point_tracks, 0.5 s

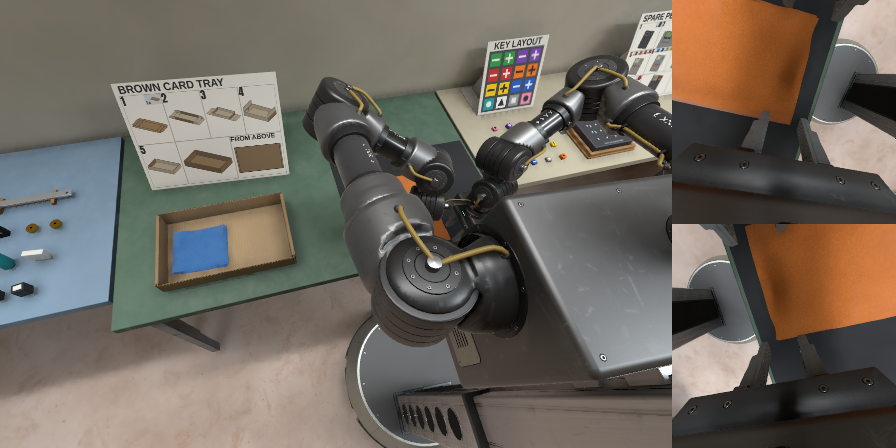R 336 19 902, -12 48 87, -24 -87 44, 38. L 209 45 884, 5 44 90, 24 87 -44, 40. Base. Camera 1606, 4 -48 -88
0: (473.9, 208.0, 0.797)
1: (457.0, 238.7, 0.889)
2: (448.7, 220.9, 0.914)
10: (417.4, 220.1, 0.776)
11: (413.3, 248.8, 0.871)
12: (405.9, 229.9, 0.897)
base: (0.000, 0.000, 0.000)

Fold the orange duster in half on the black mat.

0: (468.4, 210.7, 0.803)
1: (452.1, 241.0, 0.895)
2: (444.0, 223.2, 0.920)
10: (417.1, 222.1, 0.780)
11: (413.0, 250.6, 0.874)
12: (405.7, 231.7, 0.901)
